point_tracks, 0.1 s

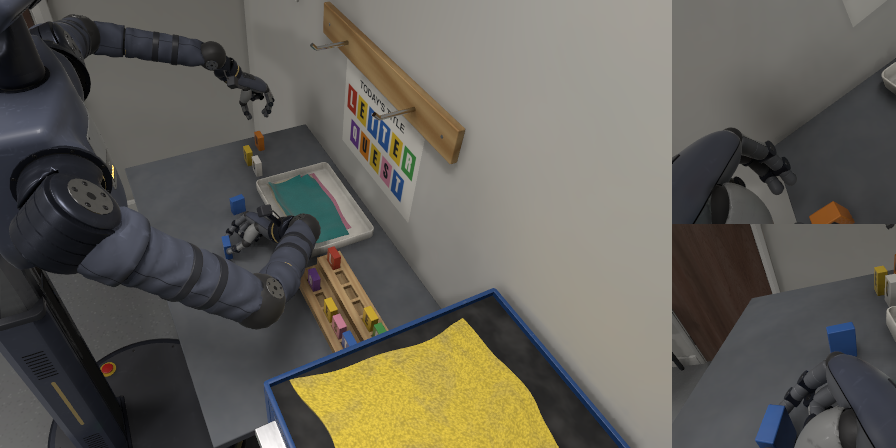R -260 45 1293, -78 57 27, -28 -70 66, 19, tips 14 23 124, 15 69 125, 6 45 62, -10 43 56, -22 42 51. L -229 -321 1538, -4 70 72, -89 30 -34, 32, tips 15 -23 124, 24 -71 125, 6 -71 126, -10 -40 66, -21 -39 59. Base. Camera 1011, 4 -69 -72
0: (265.0, 213.3, 1.261)
1: (229.8, 247.3, 1.281)
2: (227.4, 236.0, 1.306)
3: (0.014, 0.023, 0.124)
4: (0.015, 0.069, 0.125)
5: (0.006, 0.045, 0.062)
6: (-0.010, 0.043, 0.056)
7: (-0.022, 0.042, 0.051)
10: (253.1, 75.4, 1.452)
11: (247.6, 114.5, 1.529)
12: (264.6, 110.4, 1.547)
13: (0.015, -0.023, 0.124)
14: (0.024, -0.071, 0.125)
15: (0.006, -0.071, 0.126)
16: (-0.010, -0.040, 0.066)
17: (-0.021, -0.039, 0.059)
base: (0.000, 0.000, 0.000)

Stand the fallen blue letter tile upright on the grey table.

0: (265.1, 214.0, 1.263)
1: (229.5, 245.9, 1.287)
2: (228.0, 238.7, 1.303)
3: (0.015, 0.027, 0.123)
4: (0.015, 0.065, 0.124)
5: (0.007, 0.044, 0.063)
6: (-0.011, 0.043, 0.056)
7: (-0.021, 0.042, 0.051)
10: (253.1, 75.5, 1.452)
11: (247.7, 114.5, 1.529)
12: (264.5, 110.5, 1.547)
16: (-0.010, -0.040, 0.065)
